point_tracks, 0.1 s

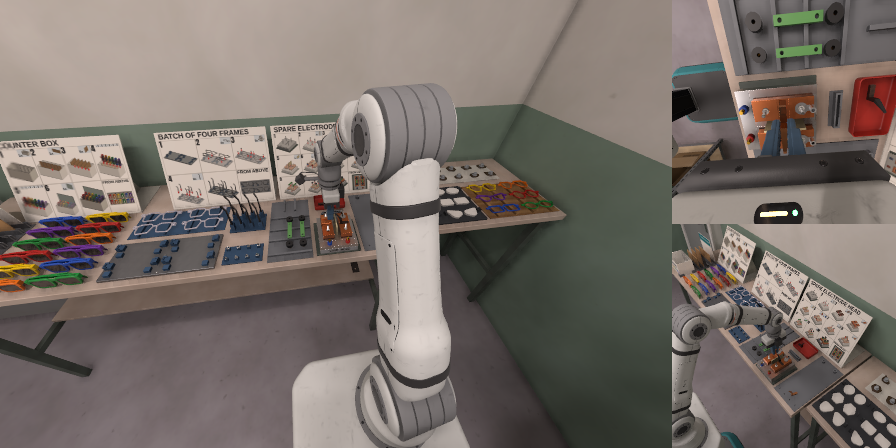R -20 -32 764, 0 72 70, -15 -69 71, 9. Base. Camera 616, 0 -71 -70
0: (328.5, 184.1, 0.681)
1: (329.6, 216.4, 0.754)
2: (328.5, 210.7, 0.775)
base: (0.000, 0.000, 0.000)

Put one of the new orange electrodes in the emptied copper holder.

0: (328.8, 188.8, 0.693)
1: (329.8, 219.9, 0.768)
2: (328.9, 214.8, 0.786)
